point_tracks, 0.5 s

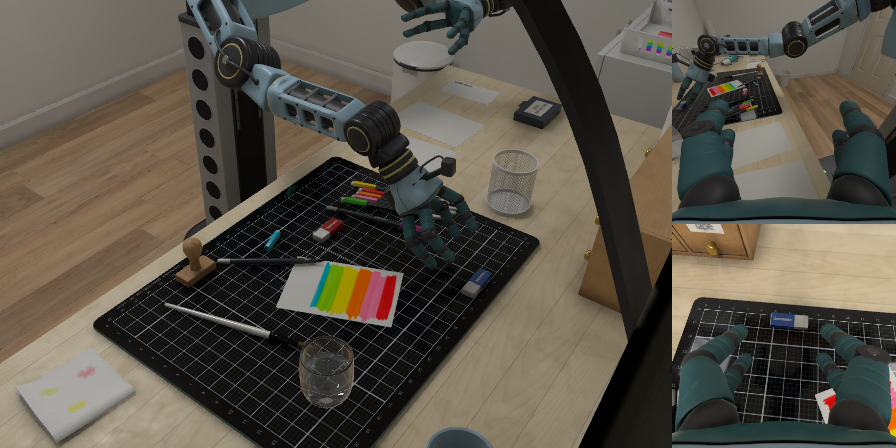R 183 29 1081, 58 80 16, -52 51 -68, 75, tips 19 -45 131, 19 46 131, -19 46 131, -19 -46 131. L 196 -398 1415, -77 52 -37, -62 -45 65, 112, tips 19 66 131, 19 -66 131, -19 -66 131, -19 66 131. Camera 746, 1 -79 -61
0: (407.6, 180.1, 1.062)
1: (461.5, 225.8, 1.114)
2: (437.4, 257.4, 1.049)
3: (0.019, -0.045, 0.131)
4: (0.019, 0.046, 0.131)
5: (-0.019, 0.046, 0.131)
6: (-0.019, -0.046, 0.131)
10: (469.1, 8.9, 1.459)
11: (407.4, 24.1, 1.457)
12: (452.0, 41.0, 1.372)
13: (0.019, 0.066, 0.131)
14: (0.019, -0.066, 0.131)
15: (-0.019, -0.066, 0.131)
16: (-0.019, 0.066, 0.131)

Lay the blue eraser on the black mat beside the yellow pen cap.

0: (412.2, 197.8, 1.072)
1: (483.6, 231.5, 1.088)
2: (458.3, 263.7, 1.024)
3: (0.019, -0.047, 0.132)
10: (469.1, 9.1, 1.459)
11: (407.5, 24.3, 1.458)
12: (452.0, 41.1, 1.372)
